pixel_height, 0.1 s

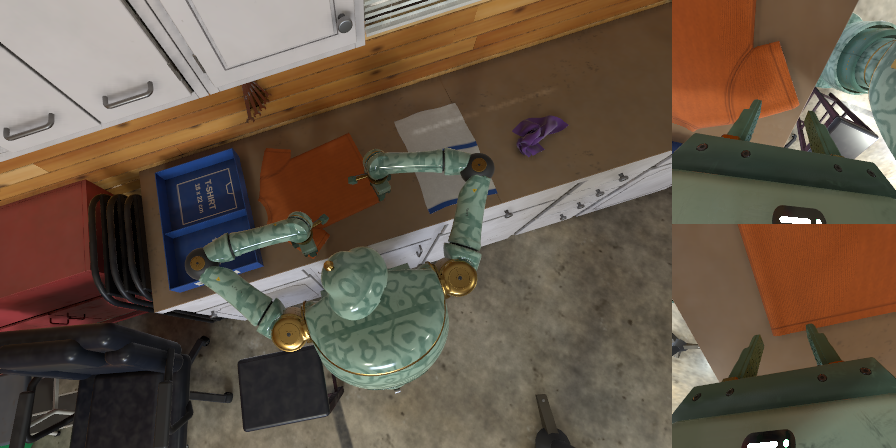R 20 1185 522, 0 100 1, -41 -1 91, 60. L -223 1175 319, -1 100 0, 40 0 -92, 61. Base. Camera 1246, -10 94 32, 99 11 0

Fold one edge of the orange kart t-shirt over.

R376192041500500500489 L309247043500500500490 B500500500
